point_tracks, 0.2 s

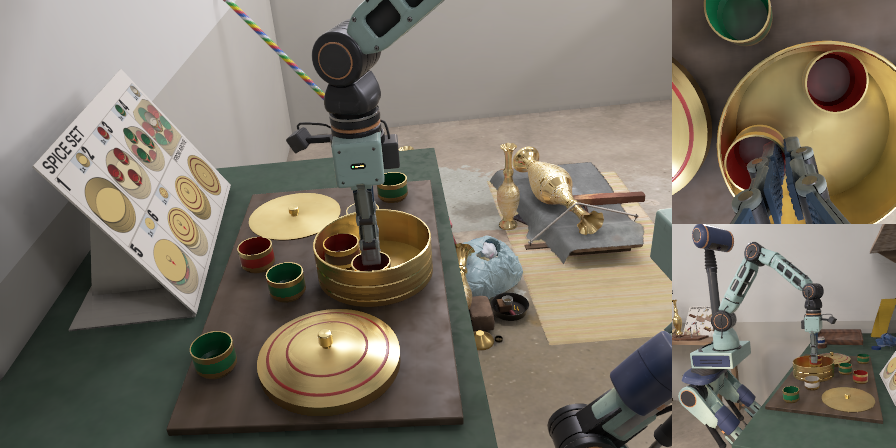R 49 35 915, 13 86 50, 5 -51 86, 5. Camera 567, -12 -86 -50
0: (360.5, 171.6, 0.855)
1: (369.6, 252.9, 0.905)
2: (369.6, 243.4, 0.926)

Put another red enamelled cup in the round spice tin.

0: (362.1, 181.3, 0.862)
1: (370.9, 260.6, 0.913)
2: (370.9, 252.8, 0.930)
